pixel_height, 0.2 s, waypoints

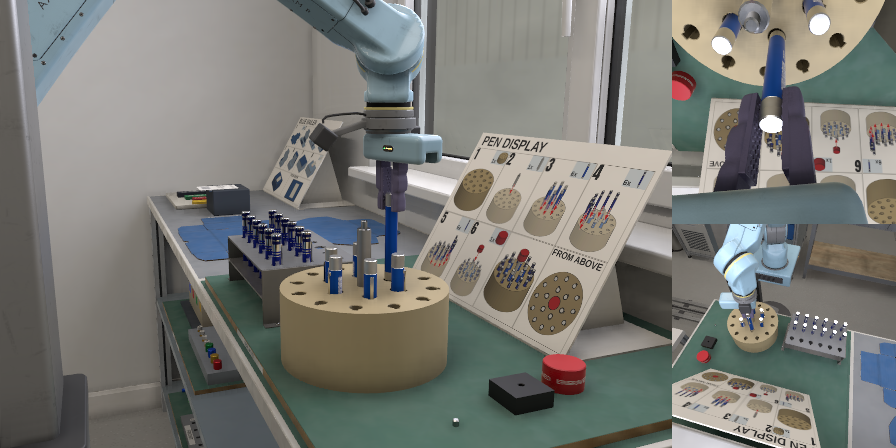R 67 136 821, 0 100 0, -60 0 80, 15. Camera 350, 0 20 98, 100 0 0

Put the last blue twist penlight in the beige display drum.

R386201210500500500495
